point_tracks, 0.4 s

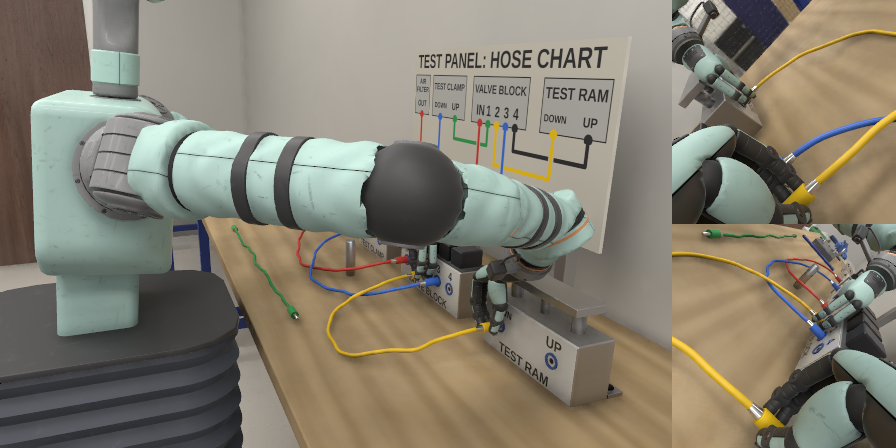R 224 145 803, -1 96 27, -31 -26 91, 9, tips 13 26 105, 20 47 105, 7 48 105. L 152 88 1003, -3 96 26, -35 -26 90, 9, tips 12 -26 105, 19 -48 106, 5 -48 106. Base. Camera 411, 0 -96 -27
0: (494.5, 244.0, 0.770)
1: (493.0, 325.9, 0.790)
2: (482.0, 317.5, 0.816)
3: (0.013, 0.026, 0.105)
4: (0.020, 0.047, 0.105)
5: (0.007, 0.048, 0.105)
10: (422.3, 207.4, 0.971)
11: (413.9, 268.4, 1.015)
12: (421.5, 273.6, 0.990)
13: (0.012, -0.026, 0.105)
14: (0.019, -0.048, 0.106)
15: (0.005, -0.048, 0.106)
base: (0.000, 0.000, 0.000)

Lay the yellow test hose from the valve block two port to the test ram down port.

0: (480.5, 248.1, 0.763)
1: (486.4, 330.2, 0.783)
2: (473.4, 320.2, 0.814)
3: (0.013, 0.023, 0.105)
4: (0.020, 0.051, 0.106)
5: (0.007, 0.050, 0.105)
10: (408.0, 210.3, 0.964)
11: (405.6, 270.0, 1.016)
12: (414.1, 276.4, 0.985)
13: (0.012, -0.024, 0.105)
14: (0.020, -0.051, 0.106)
15: (0.005, -0.050, 0.106)
